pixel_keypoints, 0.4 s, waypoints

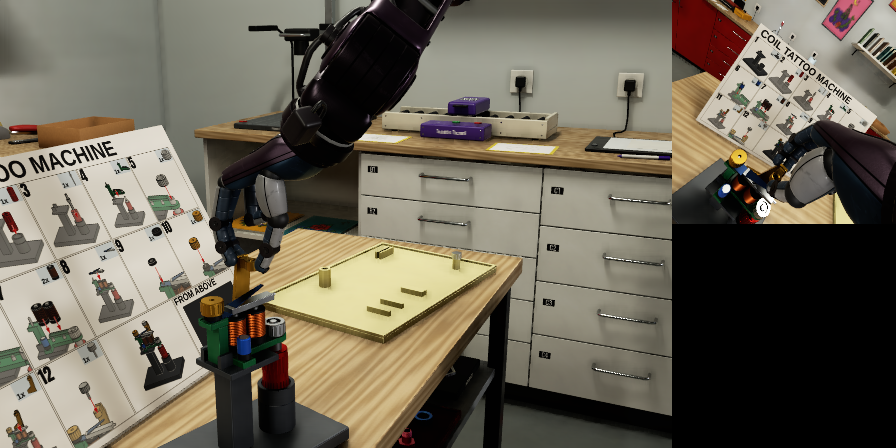R -78 29 671, -9 97 21, -84 -19 50, 17, tips 12 25 104, 20 53 105, 5 55 105, -9 35 49, -18 34 44. Base. Camera 402, 0 -96 -27

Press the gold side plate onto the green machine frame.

R431352517425553514406545503t500506498i500499500m500496499r500500500l500500501 B500500500
